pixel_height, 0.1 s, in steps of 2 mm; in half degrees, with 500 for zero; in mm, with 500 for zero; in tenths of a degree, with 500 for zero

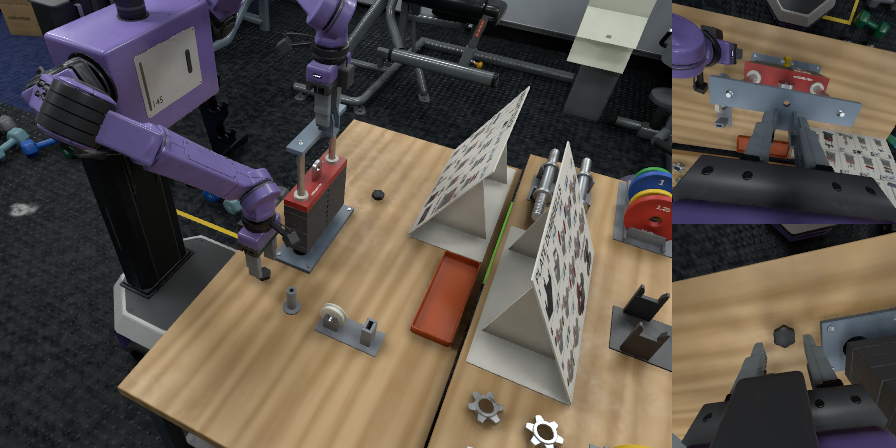R -125 838 742, 0 100 0, 44 0 90, 50. L 7 540 879, 0 100 0, 44 0 90, 30. Base. Camera 1631, 3 69 72, 100 -5 0

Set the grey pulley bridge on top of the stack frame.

R262261396 L326115544500500500470 B500500500
